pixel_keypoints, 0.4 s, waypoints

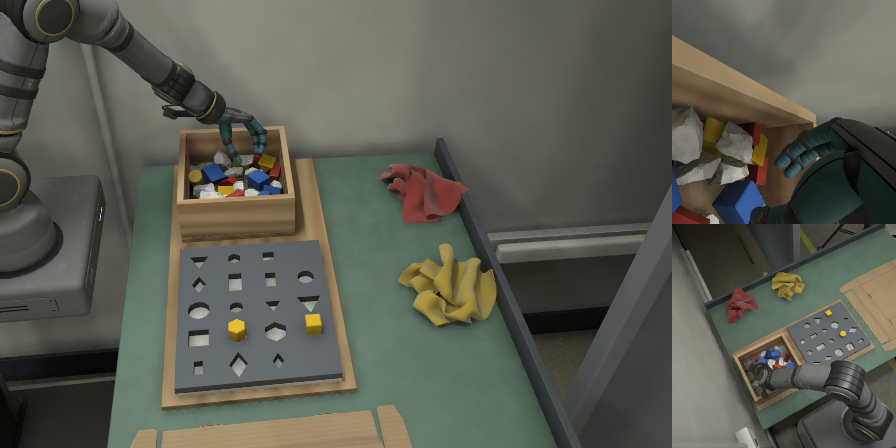R -177 -142 1333, 27 87 41, 69 -47 56, 38, tips 13 14 104, 18 65 105, 4 65 105. Base. Camera 897, 5 -74 -67

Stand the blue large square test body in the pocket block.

R401342513408434513431414516t500500500i500499500m500500500 B500500500
